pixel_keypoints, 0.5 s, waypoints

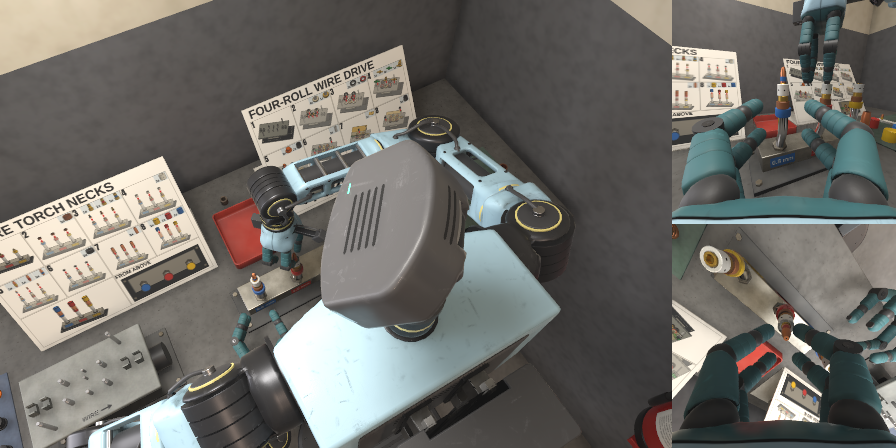R -102 59 1013, 2 50 87, -28 83 -48, 18, tips 18 -17 131, 19 17 131, -19 17 131, -19 -17 131. L -153 192 1001, -11 -95 30, 99 -11 4, 42, tips 19 29 131, 19 -30 132, -19 -29 131, -19 29 131. Base. Camera 1079, -2 -50 -86

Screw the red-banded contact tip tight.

R442510490443543491456565492t500499500i500500500m500499500r500501499 L428733500438638500410643500t500500500i500500500m500500500r500500500 B500500500
